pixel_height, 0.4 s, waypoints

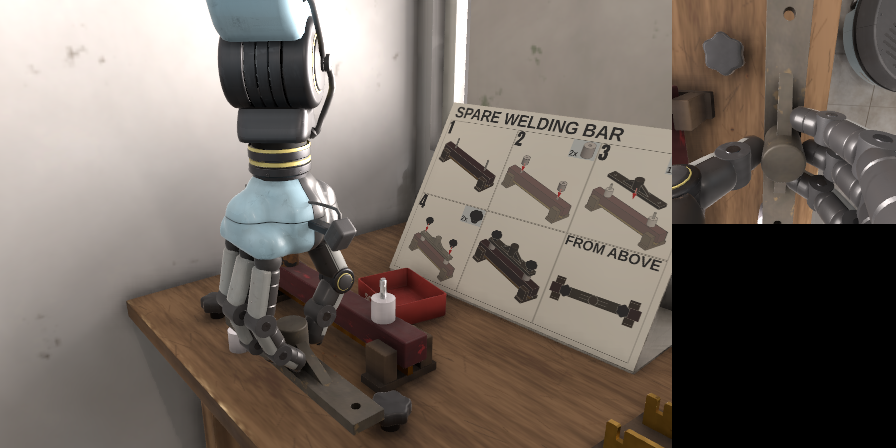R -57 325 579, 0 100 0, -82 0 -58, 29, tips 0 -28 175, 30 13 178, 0 24 178, -30 13 178. Camera 426, -1 33 94, 100 3 0

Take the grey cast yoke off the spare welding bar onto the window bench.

R289380047500500500485t500525490i500485493m500486495r500486494
